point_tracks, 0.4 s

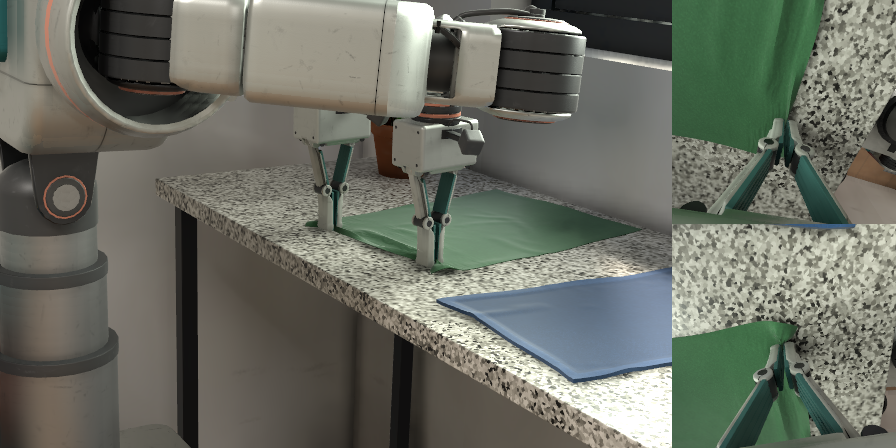R 124 38 1479, -2 96 27, -79 15 -59, 2. L -9 -8 1638, -2 96 27, -79 15 -60, 2. Camera 443, 3 -96 -26
0: (433.1, 163.3, 1.447)
1: (435.3, 250.7, 1.486)
2: (422.7, 253.5, 1.473)
10: (330.9, 136.5, 1.606)
11: (323.1, 218.3, 1.631)
12: (335.1, 216.2, 1.644)

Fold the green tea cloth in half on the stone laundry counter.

0: (405.3, 126.8, 1.433)
1: (405.6, 216.8, 1.469)
2: (392.6, 218.6, 1.456)
10: (307.1, 103.0, 1.594)
11: (297.6, 186.0, 1.617)
12: (308.8, 184.8, 1.629)
